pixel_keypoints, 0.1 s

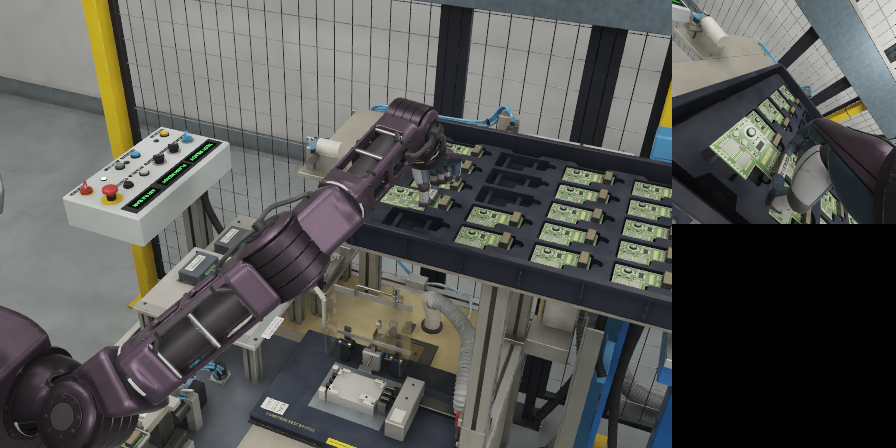R 152 -41 1168, 13 83 53, 41 -54 74, 16, tips 14 19 91, 14 58 92, 5 38 53, -8 35 47, -19 36 42. Camera 1212, 0 -82 -57

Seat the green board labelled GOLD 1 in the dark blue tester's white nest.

R586363491590471496594460487t501512495i502487494m500500500r500499501l500500500
